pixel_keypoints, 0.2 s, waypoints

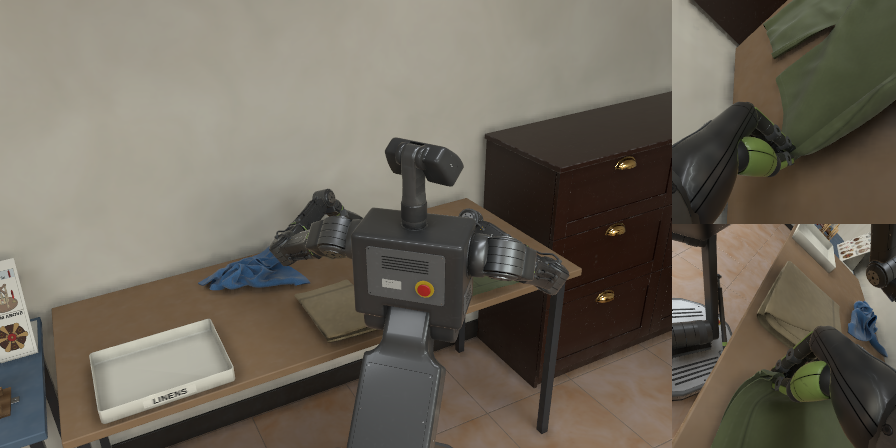R 327 184 2011, 2 89 46, -95 16 -26, 0, tips 15 38 126, 23 52 126, 4 54 126, -13 48 121, -27 48 109. L 69 61 2326, 7 89 45, -85 29 -43, 0, tips 13 -40 125, 21 -51 126, 3 -51 126, -12 -47 122, -28 -49 109. Base. Camera 1166, -6 -89 -45

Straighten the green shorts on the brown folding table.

R607523502605572501602571503t504538481i495480491m501489494r500500500l500501500 L518474501516518501521516501t506464482i498520491m501509495r500500500l500499500 B500501500
